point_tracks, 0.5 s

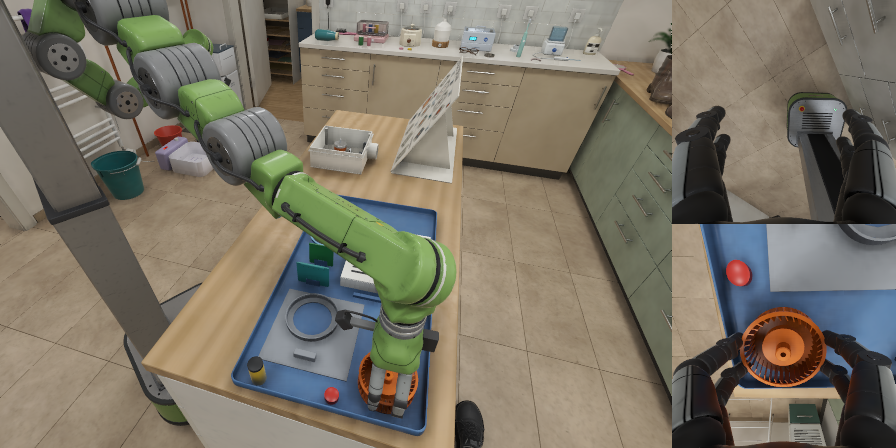R 86 246 559, -1 77 64, 24 -62 75, 83, tips 19 -50 147, 18 48 147, -18 47 147, -18 -49 147. L -448 -382 1266, -1 77 64, 65 49 -57, 126, tips 18 74 147, 18 -74 147, -18 -74 147, -18 74 147. Base. Camera 581, 1 -77 -64
0: (397.4, 332.5, 0.482)
1: (383.8, 406.1, 0.521)
2: (391.8, 346.0, 0.597)
3: (0.019, -0.050, 0.147)
4: (0.018, 0.048, 0.147)
5: (-0.018, 0.047, 0.147)
6: (-0.018, -0.049, 0.147)
10: (206.0, 86.2, 1.189)
11: (222.6, 126.0, 1.224)
12: (204.7, 113.4, 1.308)
13: (0.018, 0.074, 0.147)
14: (0.018, -0.074, 0.147)
15: (-0.018, -0.074, 0.147)
16: (-0.018, 0.074, 0.147)
base: (0.000, 0.000, 0.000)

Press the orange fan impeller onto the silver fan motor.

0: (388.4, 283.5, 0.517)
1: (380.3, 352.4, 0.560)
2: (381.1, 308.0, 0.627)
3: (0.018, -0.026, 0.145)
4: (0.018, 0.013, 0.141)
5: (-0.018, 0.011, 0.140)
6: (-0.018, -0.012, 0.141)
10: (205.9, 86.2, 1.190)
11: (222.6, 126.0, 1.224)
12: (204.7, 113.4, 1.308)
